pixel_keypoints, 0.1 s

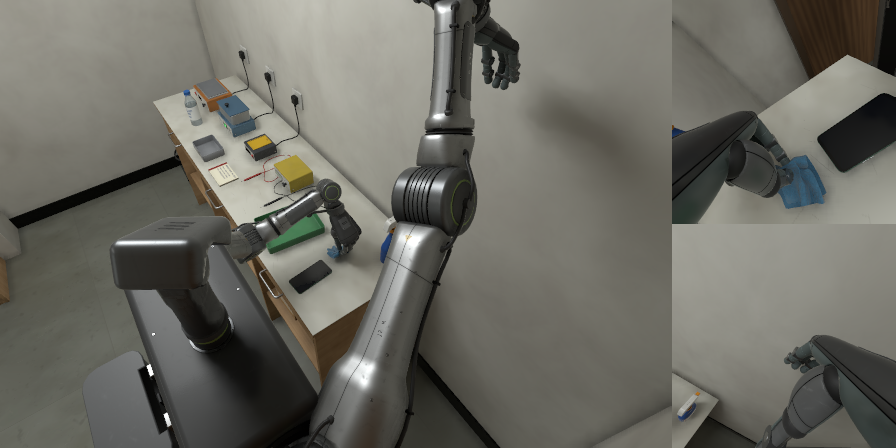R 271 -276 789, 3 67 74, 83 -43 36, 114, tips 18 -13 147, 25 124 148, 5 125 149, -15 125 145, -33 123 122. L 19 96 1442, -6 58 81, -62 -66 43, 0, tips 16 -47 148, 20 -64 149, 8 -53 75, -12 -51 67, -26 -50 61. Camera 2038, -3 -67 -74

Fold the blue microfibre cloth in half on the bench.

R646205499607312499653282499t500500500 L503490473498516475502521476t502497499i500502499m500501504r500501503l501501503
